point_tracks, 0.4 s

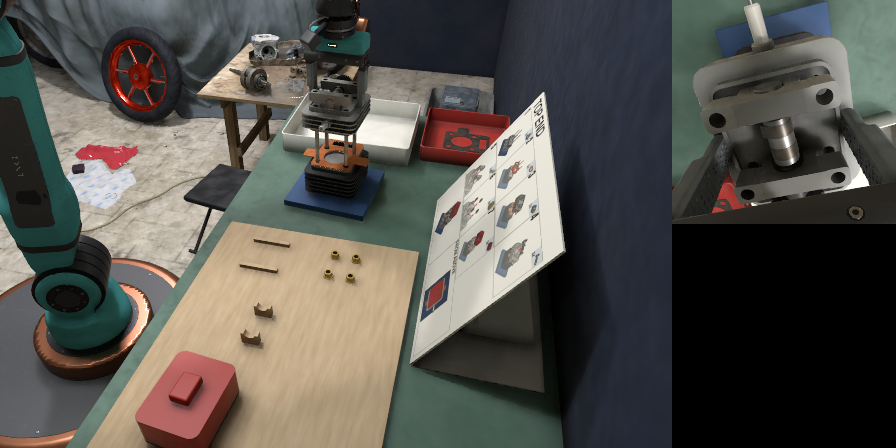R 2 -243 1003, 0 78 63, -95 -20 25, 84. Camera 1442, 0 -77 -63
0: (335.9, 32.0, 0.927)
1: (362.1, 99.3, 0.989)
2: (310.4, 91.6, 1.016)

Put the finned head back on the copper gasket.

0: (335.9, 53.7, 0.952)
1: (358.9, 117.7, 1.015)
2: (313.3, 110.4, 1.039)
